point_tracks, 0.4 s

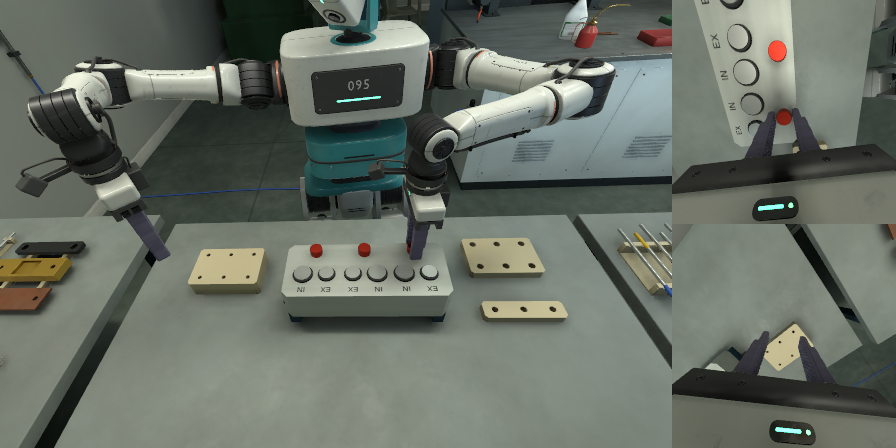R -346 37 614, 7 70 71, -64 -51 57, 55. L 166 48 681, 7 70 71, -2 -71 71, 32. Base. Camera 664, -7 -70 -71
0: (120.9, 194.3, 0.529)
1: (161.2, 253.5, 0.592)
2: (148.5, 231.9, 0.635)
10: (419.9, 203.5, 0.596)
11: (410.7, 236.6, 0.700)
12: (415.4, 255.0, 0.663)
base: (0.000, 0.000, 0.000)

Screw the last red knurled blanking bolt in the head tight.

0: (120.9, 194.1, 0.529)
1: (161.2, 253.3, 0.592)
2: (148.6, 231.8, 0.635)
10: (420.1, 203.4, 0.597)
11: (412.6, 241.9, 0.688)
12: (413.7, 249.1, 0.674)
